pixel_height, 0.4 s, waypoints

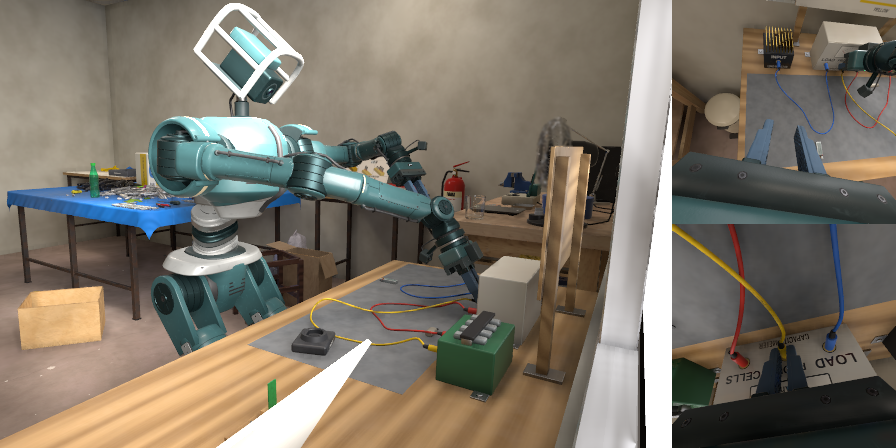R 322 327 990, 45 84 -30, 54 1 84, 9. L 251 159 1351, 44 77 -47, -73 0 -68, 30. Base. Camera 375, 0 17 99, 100 -2 0

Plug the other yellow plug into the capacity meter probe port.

R483297048501500501491 L422199216500500500500
